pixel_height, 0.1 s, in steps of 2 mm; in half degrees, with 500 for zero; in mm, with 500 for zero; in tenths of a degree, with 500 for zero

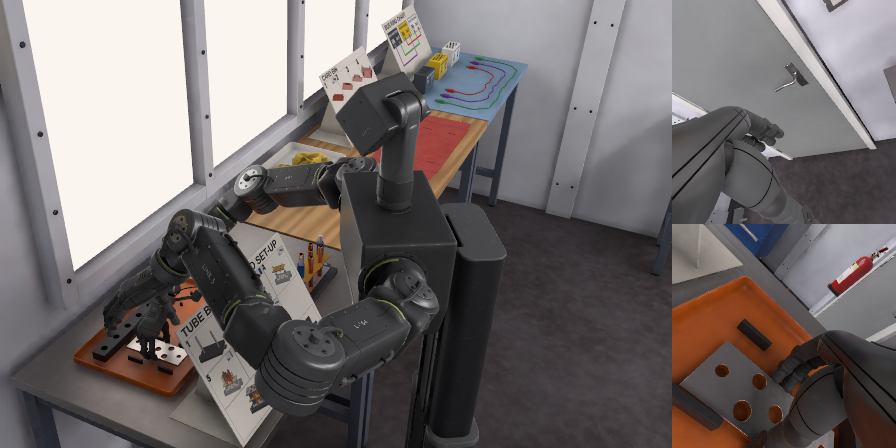R -388 1205 1305, -2 100 -3, -39 -4 -92, 50, tips 12 -6 104, 20 56 105, 5 56 105, -8 34 50, -17 33 46. L -284 774 908, 0 100 0, 99 0 12, 81, tips 13 10 103, 18 -89 104, 3 -90 105, -11 -90 102, -24 -88 86. Base. Camera 2071, 2 53 85, 100 -4 0

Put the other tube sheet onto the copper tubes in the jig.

R156351432501500499485t501519502i499493498m500494498r500501498l500500498 L143321648 B500500500
